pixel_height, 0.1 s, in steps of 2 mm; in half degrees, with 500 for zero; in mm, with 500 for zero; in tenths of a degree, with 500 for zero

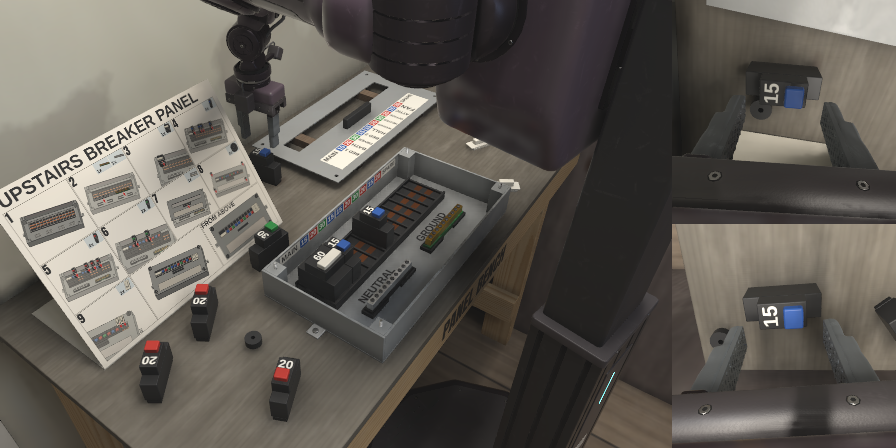R 458 649 1221, 0 100 0, -86 0 51, 60. L -161 645 1027, 0 100 0, 87 0 -50, 59. Base. Camera 1572, -1 65 76, 100 1 0

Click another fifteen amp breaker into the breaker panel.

R540088462 L259137462 B500500500
